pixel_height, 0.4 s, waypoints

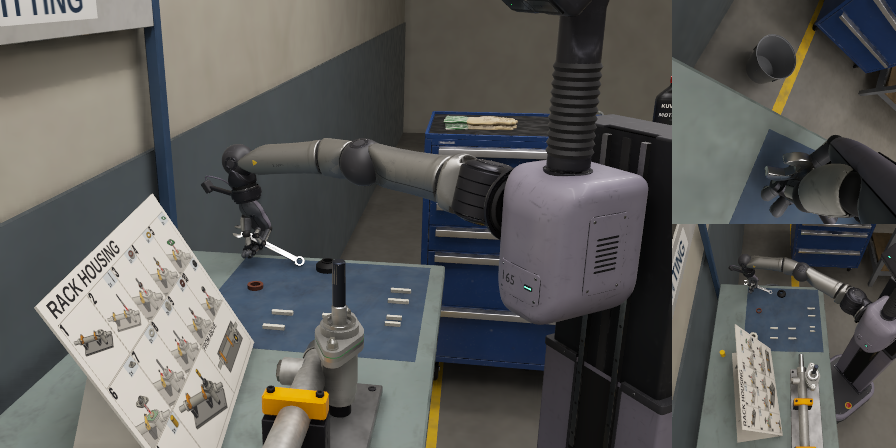R -197 544 1440, -21 81 -55, 61 55 58, 0, tips 13 51 100, 18 38 104, 4 34 102, -8 36 47. Base. Camera 572, 0 31 95, 100 1 0

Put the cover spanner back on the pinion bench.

R244255025500500500501t502503499i499496498m500499500r500499500 B500500500
